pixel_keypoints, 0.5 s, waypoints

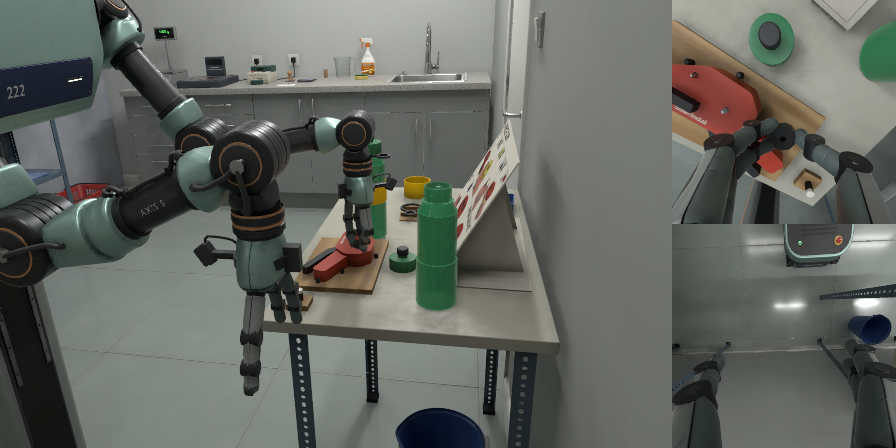R -79 146 676, 5 93 35, 20 -36 91, 126, tips 0 -75 146, 12 74 147, -12 74 147. L 51 36 1154, 5 93 36, 30 33 -90, 16, tips 0 18 145, 12 -14 147, -12 -15 146. Base. Camera 536, -5 -93 -36

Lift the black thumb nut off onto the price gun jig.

R426543500 L523466484525551490525545480t500483493i500514495m500515493
